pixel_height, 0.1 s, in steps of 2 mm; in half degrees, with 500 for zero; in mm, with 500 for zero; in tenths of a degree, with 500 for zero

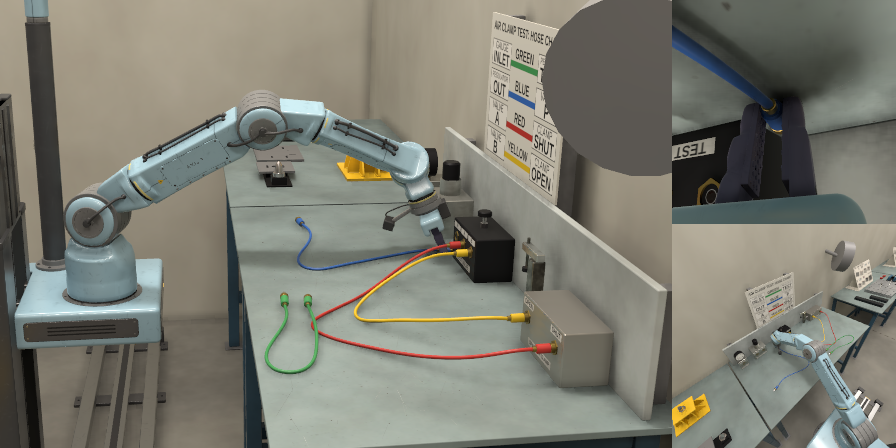R 240 645 1934, 41 91 -2, 3 1 100, 13. Base. Camera 1519, 1 30 96, 100 -2 0

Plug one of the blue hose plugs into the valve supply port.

R440238445500500500487 B500500500
